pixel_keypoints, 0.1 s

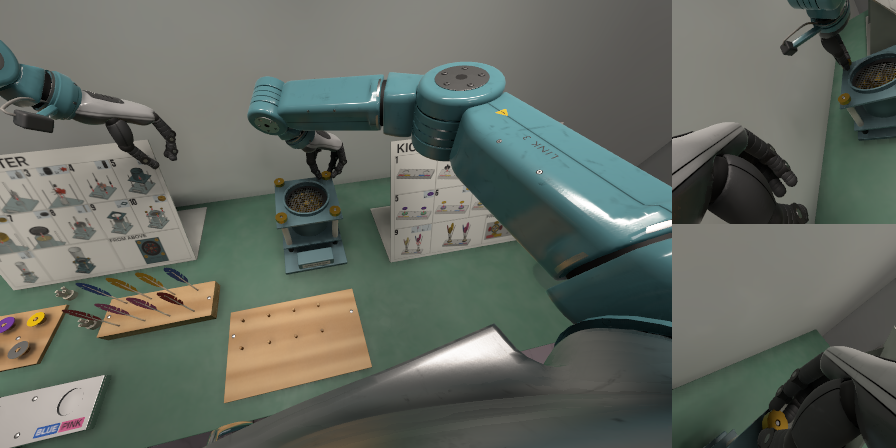R -25 -132 574, 0 60 80, 87 -39 29, 18, tips 17 28 124, 22 60 125, 4 61 125. L -358 -135 459, 0 60 80, -57 66 -50, 19, tips 15 -30 125, 21 -64 126, 4 -64 125. Base. Head -19 53. Camera 536, 0 -60 -80

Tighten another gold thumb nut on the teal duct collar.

R486357500481427497497418502t500498500i500503500m500503500 L280308499314409496335392503t500500500i500500500m500500500 B500500500 E501500
